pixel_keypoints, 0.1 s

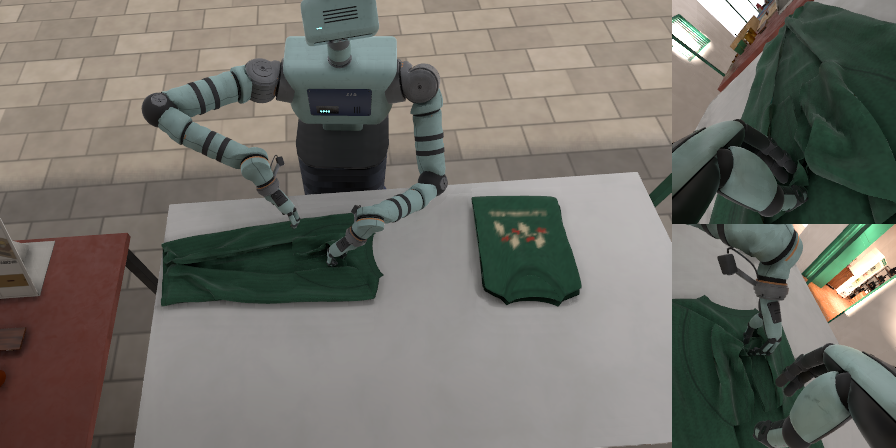R -138 -19 1334, 4 50 87, 66 64 -39, 39, tips 13 14 104, 18 65 105, 3 65 105. L 6 107 1401, 0 51 86, 88 -41 24, 14, tips 13 -25 105, 17 -51 106, 3 -51 105. Base. Camera 1284, -4 -50 -87

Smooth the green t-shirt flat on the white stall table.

R447456500447481499458498501t500500500i500500500m500500500 L500524501504549500497554502t500495500i500506500m500505500 B500500500
